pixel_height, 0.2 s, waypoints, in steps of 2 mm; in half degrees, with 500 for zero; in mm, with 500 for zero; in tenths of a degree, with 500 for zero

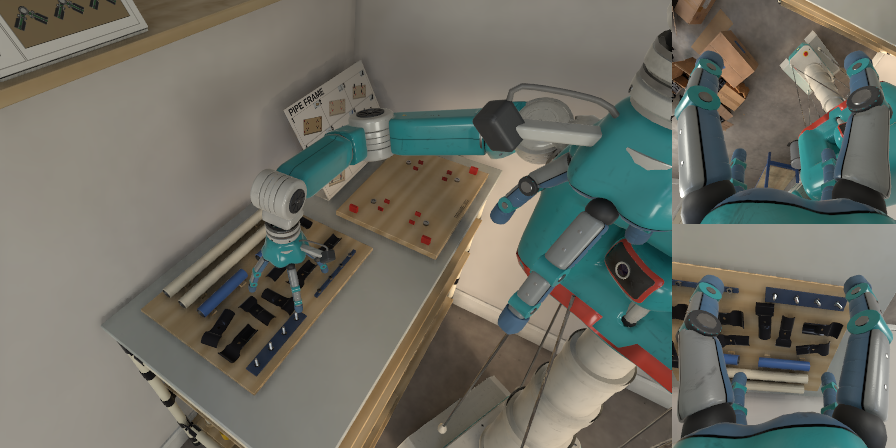R -90 625 489, 0 100 -1, -95 0 -32, 126, tips 0 -73 123, 72 0 123, 0 72 123, -72 0 123. L 178 223 181, 0 100 0, -53 0 85, 126, tips 0 73 123, 73 0 123, 0 -73 123, -73 0 123. Base. Camera 1616, 0 70 72, 100 0 0

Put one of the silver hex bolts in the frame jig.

R290278485501511500500i500500500r500500500 L581270696 B500500500
